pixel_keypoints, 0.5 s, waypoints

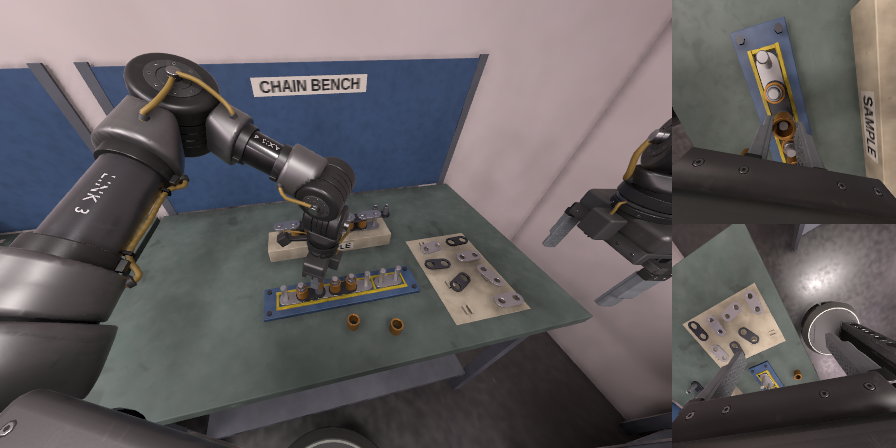R 406 72 377, 0 75 66, -3 66 -75, 110. L -46 139 571, -13 72 68, 29 -63 72, 29. Base. Camera 563, 0 -75 -66

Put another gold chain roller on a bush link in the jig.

R802478500 L485536505482576487480585523 B500500500
